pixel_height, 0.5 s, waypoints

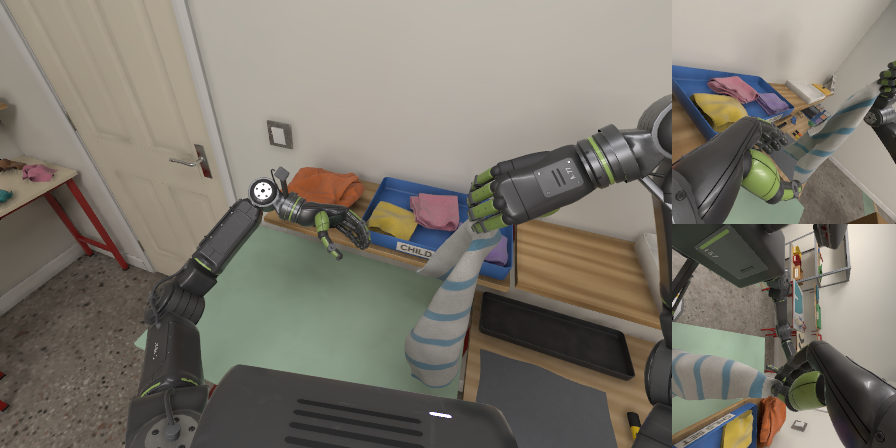R 214 311 356, -23 82 53, -92 1 -40, 0, tips 20 40 124, 21 56 126, 4 48 126, -12 47 121, -27 49 109. L 34 492 477, 50 38 -78, -84 0 -54, 55, tips 15 -12 125, 21 -82 125, 4 -81 125, -12 -82 121, -27 -84 109. Base. Camera 923, 0 67 75, 100 0 0

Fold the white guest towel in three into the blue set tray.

R483219612t497521491i498486494m500493496r500500500l499500500 L355250429500489499500t500500500i500500500r500501500l500500500 B500500500
